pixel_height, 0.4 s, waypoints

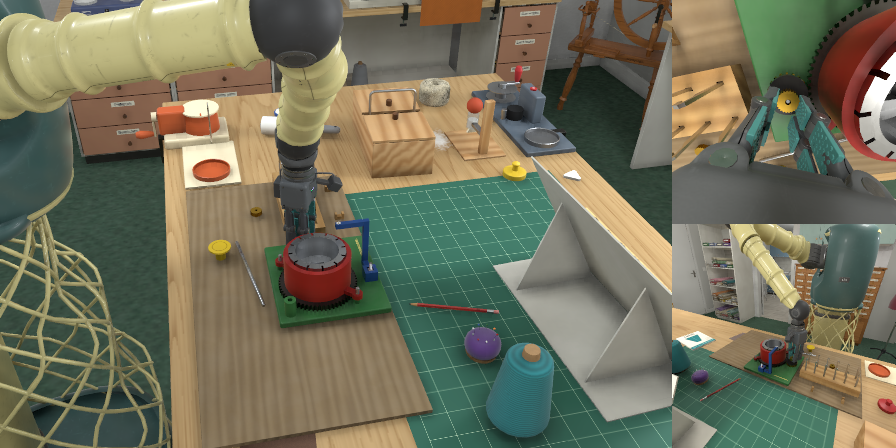R -70 848 1140, 0 100 0, -26 0 -96, 24. Base. Camera 919, 0 58 81, 100 0 0

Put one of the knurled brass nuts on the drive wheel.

R301233069500534501489 B500500500
